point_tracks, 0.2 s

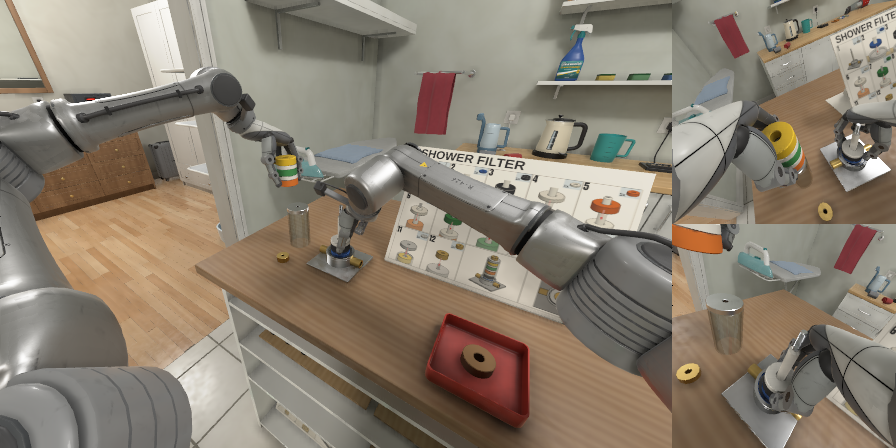R 16 43 641, -29 80 52, 26 -46 85, 40, tips 14 20 134, 26 77 136, 7 76 135, -11 47 60. L -119 -113 639, 23 92 31, -58 39 -72, 38, tips 14 -22 134, 26 -76 136, 7 -76 135, -11 -47 60. Head 35 28. Camera 1282, 0 -88 -47
0: (357.7, 199.1, 0.579)
1: (338.3, 247.0, 0.616)
2: (344.2, 234.5, 0.667)
3: (0.014, 0.020, 0.134)
4: (0.026, 0.077, 0.136)
5: (0.007, 0.076, 0.135)
6: (-0.011, 0.047, 0.060)
10: (271.6, 125.9, 0.601)
11: (277.8, 179.9, 0.618)
12: (294.6, 173.8, 0.659)
13: (0.014, -0.022, 0.134)
14: (0.026, -0.076, 0.136)
15: (0.007, -0.076, 0.135)
16: (-0.011, -0.047, 0.060)
head: (0.619, 0.487)

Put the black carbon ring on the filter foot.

0: (357.5, 200.9, 0.580)
1: (338.9, 246.9, 0.624)
2: (343.3, 237.4, 0.662)
3: (0.011, 0.036, 0.131)
4: (0.024, 0.070, 0.134)
5: (0.007, 0.071, 0.134)
10: (271.7, 125.8, 0.601)
11: (280.1, 178.9, 0.623)
12: (292.6, 174.4, 0.654)
13: (0.013, -0.043, 0.129)
14: (0.025, -0.065, 0.133)
15: (0.007, -0.066, 0.132)
16: (-0.011, -0.046, 0.060)
head: (0.616, 0.487)
